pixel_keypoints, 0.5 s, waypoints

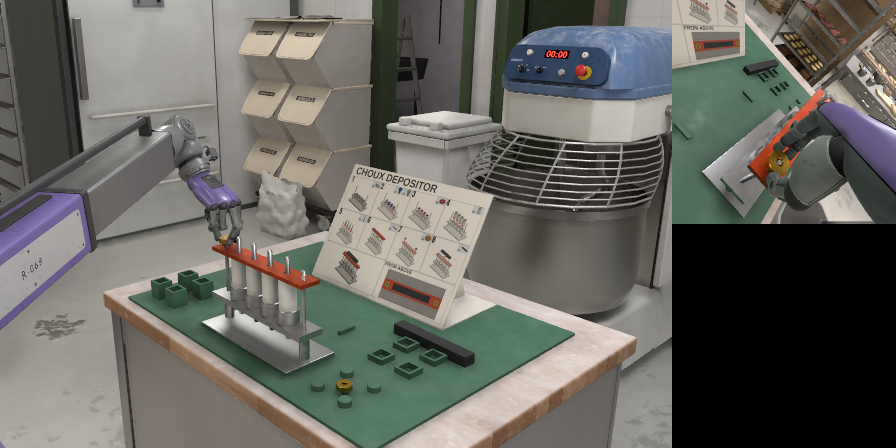R -228 25 1432, 0 95 30, 83 17 -54, 24, tips 15 28 122, 24 67 123, 6 67 123, -9 31 77, -18 32 68. Base. Camera 1550, 0 -95 -30

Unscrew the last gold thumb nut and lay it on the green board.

R386433500382517491396517509t501510497i499494499m500494498r500498493l502498492 B500500500
